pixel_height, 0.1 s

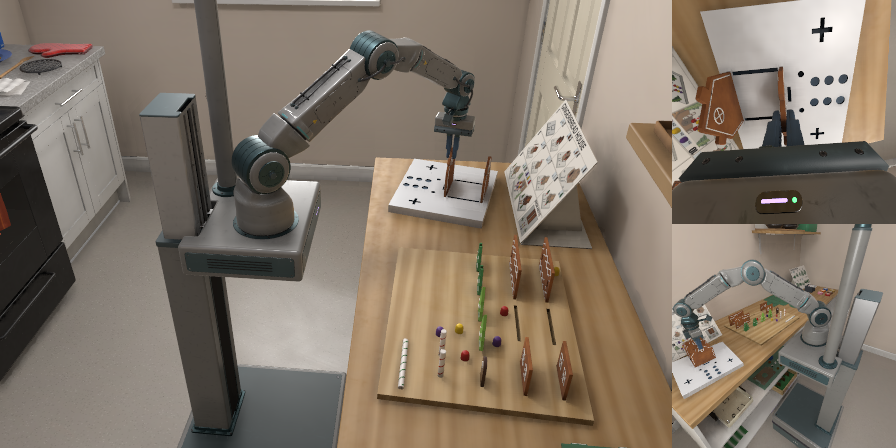R 339 839 1666, 0 100 0, -94 0 34, 6. Base. Camera 984, -1 55 84, 100 1 0

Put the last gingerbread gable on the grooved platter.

R450153143500500500498 B500500500
